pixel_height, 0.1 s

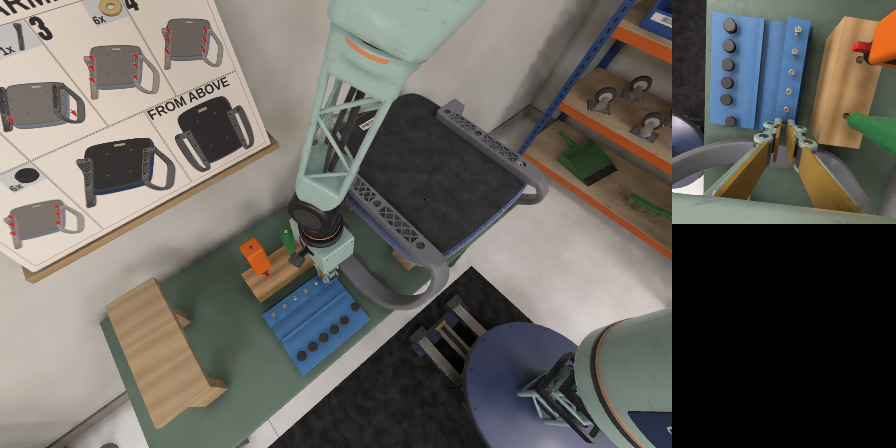R -33 783 305, 0 100 0, -62 0 78, 9. Base. Camera 841, -1 87 50, 100 1 0

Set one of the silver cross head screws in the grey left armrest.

R325271062500500500491 B500500500
